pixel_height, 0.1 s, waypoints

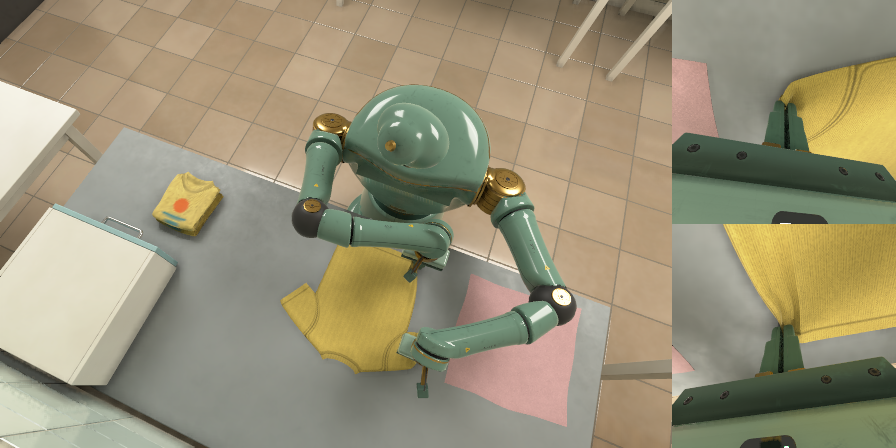R 214 1046 317, 1 100 1, -93 1 38, 2. L 186 1046 73, 0 100 0, -92 0 39, 3. Base. Camera 1060, -2 92 39, 100 2 0

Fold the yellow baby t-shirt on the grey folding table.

R417263012501500500498 L415354013500499500497 B500500500
